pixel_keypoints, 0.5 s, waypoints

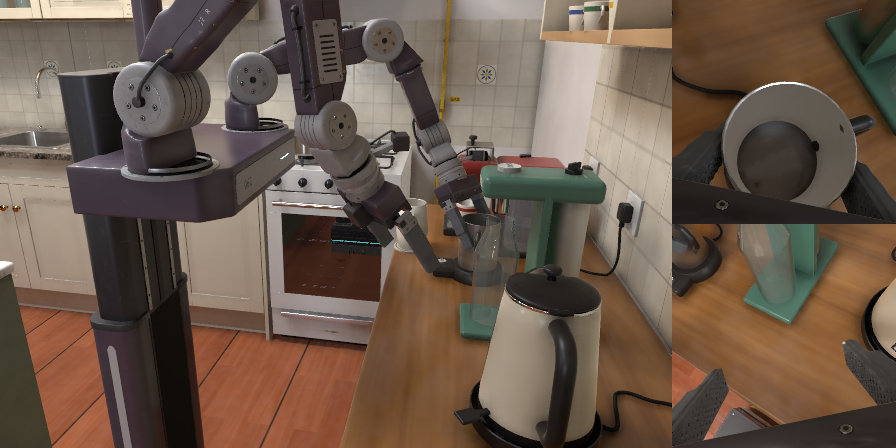R 115 42 851, 49 67 55, 50 30 -81, 110. L 332 32 1199, 39 91 -12, -74 23 -63, 87. Camera 535, 0 -94 -34

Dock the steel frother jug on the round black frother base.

R536460500545517502595559498 L621450500626531494657510506
